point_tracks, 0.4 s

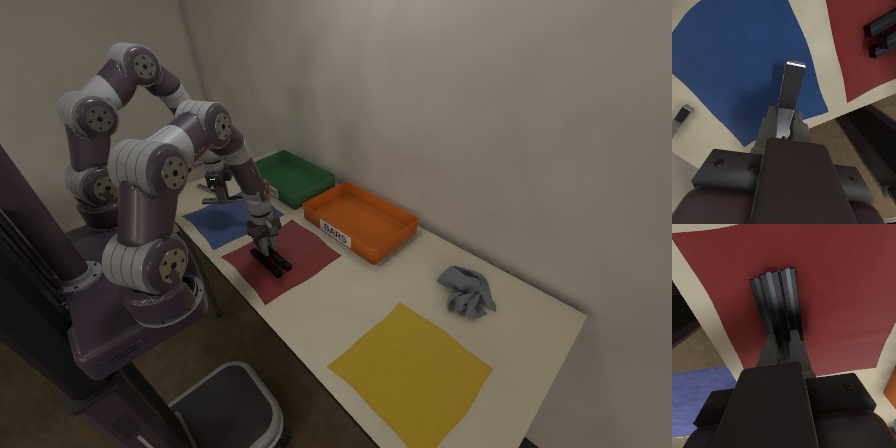R -218 81 1033, 3 79 62, 73 -44 53, 19. L -402 -92 1140, 3 78 62, 6 62 -78, 21. Base. Camera 760, -3 -78 -62
0: (261.4, 218.6, 0.959)
1: (262.8, 250.9, 1.023)
2: (272.9, 245.1, 1.044)
10: (214.1, 167.5, 1.066)
11: (221.6, 200.6, 1.124)
12: (224.1, 194.3, 1.156)
base: (0.000, 0.000, 0.000)

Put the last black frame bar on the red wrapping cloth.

0: (261.5, 221.4, 0.967)
1: (264.1, 252.5, 1.033)
2: (271.7, 248.1, 1.049)
10: (214.0, 167.5, 1.065)
11: (221.9, 199.8, 1.127)
12: (223.8, 194.9, 1.152)
